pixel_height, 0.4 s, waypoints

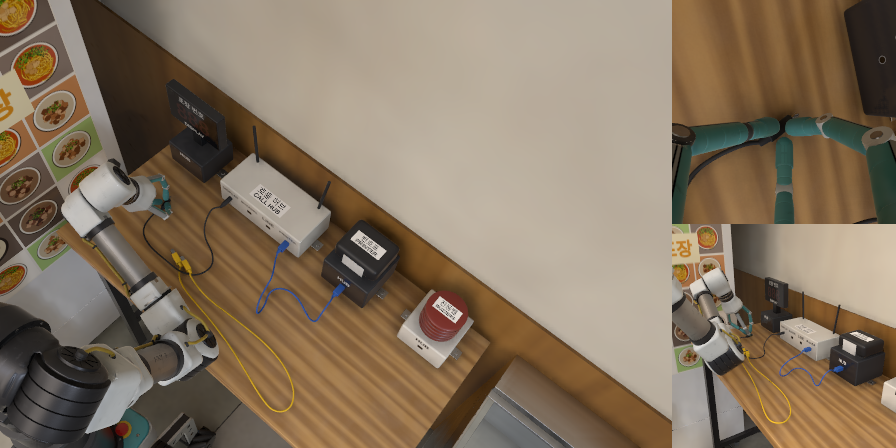R -294 1310 813, 19 87 45, 97 -25 7, 7, tips 0 -11 199, 7 4 199, -9 6 200. Base. Camera 1335, 9 86 51, 99 -10 0

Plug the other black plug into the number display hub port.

R161202025463500515501t500500500i499500500m500500500
